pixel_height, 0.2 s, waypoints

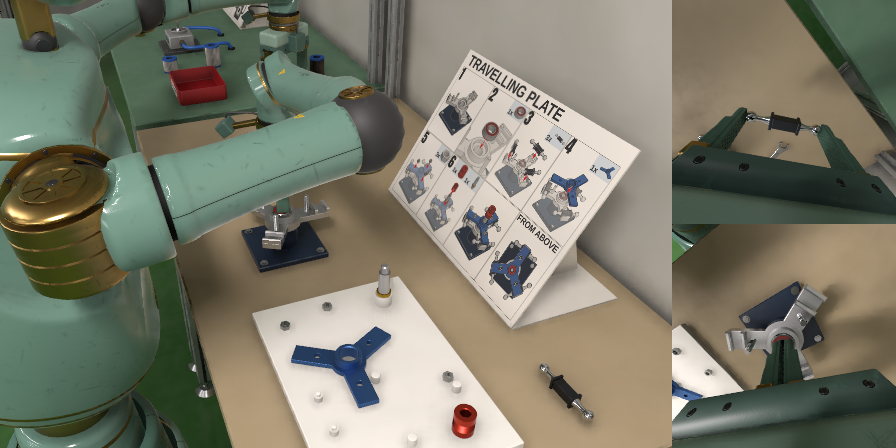R -88 566 906, 0 100 0, -9 0 100, 4. L -111 538 1371, 0 100 0, 59 0 81, 99. Base. Camera 640, 0 56 83, 100 0 0

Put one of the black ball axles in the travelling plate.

R281198081500500500505 L285081103500500500496 B500500500
